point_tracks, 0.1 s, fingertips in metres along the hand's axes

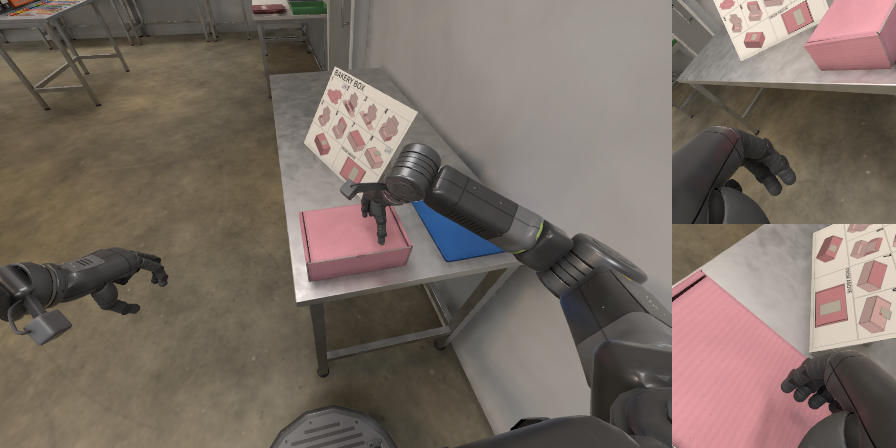R 89 2 635, 2 76 65, -24 -63 74, 83, tips 15 -2 125, 21 96 125, 4 96 126, -13 96 121, -27 95 107. L -345 126 491, 3 61 79, -39 73 -56, 41, tips 15 -19 125, 24 -75 125, 6 -75 126, -10 -40 66, -21 -40 59. Base. Head -12 46. Camera 1402, 1 -67 -74
0: (376.8, 180.0, 0.557)
1: (380.9, 238.8, 0.597)
2: (365.9, 210.9, 0.673)
3 thumb: (0.015, -0.002, 0.125)
4 index: (0.021, 0.096, 0.125)
5 middle: (0.004, 0.096, 0.126)
6 ring: (-0.013, 0.096, 0.121)
7 little: (-0.027, 0.095, 0.107)
10: (96.6, 258.5, 0.396)
11: (130.9, 307.6, 0.474)
12: (157.3, 278.1, 0.508)
13 thumb: (0.015, -0.019, 0.125)
14 index: (0.024, -0.075, 0.125)
15 middle: (0.006, -0.075, 0.126)
16 ring: (-0.010, -0.040, 0.066)
17 little: (-0.021, -0.040, 0.059)
base: (0.000, 0.000, 0.000)
head: (-0.210, 0.804)

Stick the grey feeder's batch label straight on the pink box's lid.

0: (377.2, 178.7, 0.554)
1: (381.2, 237.8, 0.595)
2: (366.1, 209.8, 0.671)
4 index: (0.021, 0.097, 0.126)
6 ring: (-0.012, 0.096, 0.121)
7 little: (-0.028, 0.097, 0.106)
10: (96.8, 258.4, 0.396)
11: (130.9, 307.6, 0.474)
12: (157.4, 278.0, 0.508)
14 index: (0.024, -0.075, 0.126)
17 little: (-0.022, -0.040, 0.059)
